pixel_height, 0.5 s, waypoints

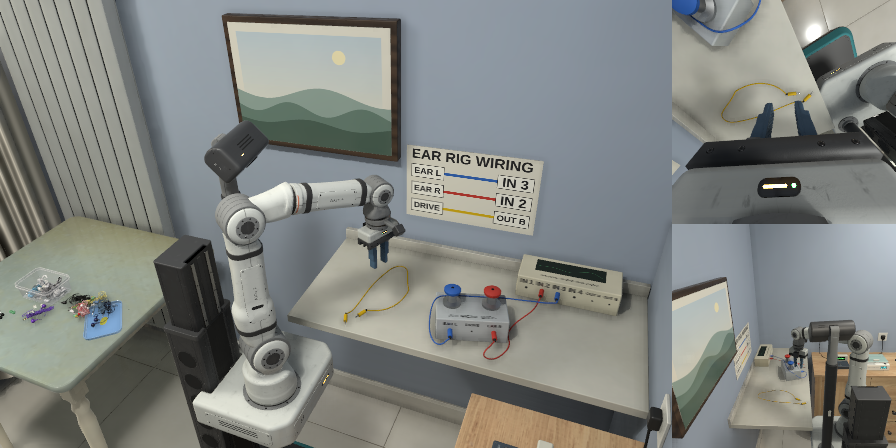R 63 920 1273, 0 100 0, -76 0 -65, 30. Base. Camera 1144, -3 53 85, 100 6 0

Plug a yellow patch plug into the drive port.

R378260223 B447500500
